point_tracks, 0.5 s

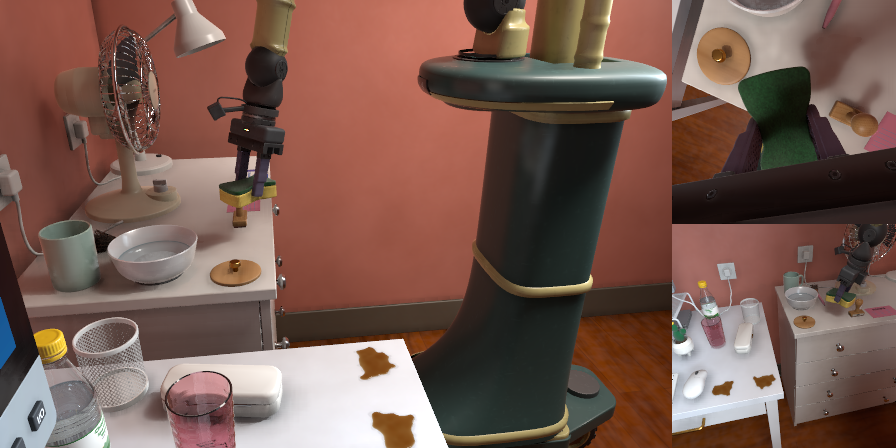R -167 -72 988, -18 96 23, -70 -29 65, 45. Camera 1252, -1 -91 -41
0: (257.1, 122.8, 0.960)
1: (258.2, 189.7, 0.967)
2: (237.9, 181.5, 1.009)

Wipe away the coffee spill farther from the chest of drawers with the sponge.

0: (260.4, 123.9, 0.951)
1: (260.1, 191.1, 0.959)
2: (241.8, 183.1, 0.999)
